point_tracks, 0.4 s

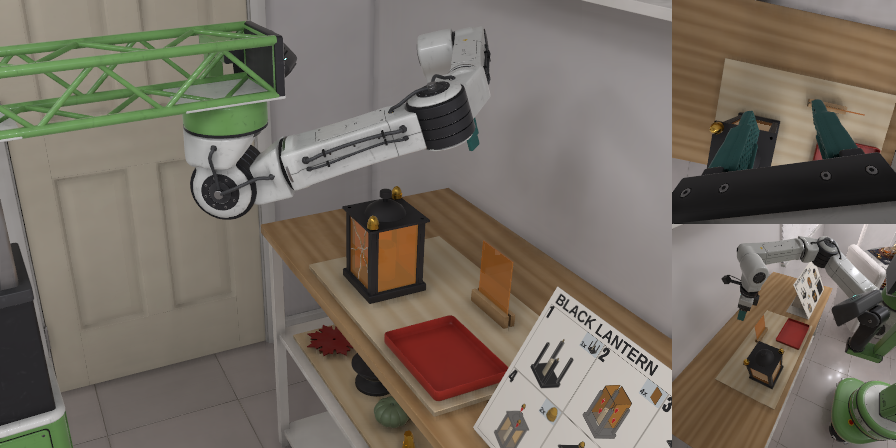R 270 -183 1666, 31 73 61, 72 25 -65, 60. Base. Camera 949, -1 -90 -44
0: (446.9, 93.2, 1.592)
1: (444.0, 135.8, 1.692)
2: (474.2, 142.4, 1.640)
base: (0.000, 0.000, 0.000)

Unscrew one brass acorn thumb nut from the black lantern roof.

0: (413.7, 98.7, 1.662)
1: (410.9, 141.6, 1.754)
2: (432.6, 147.9, 1.715)
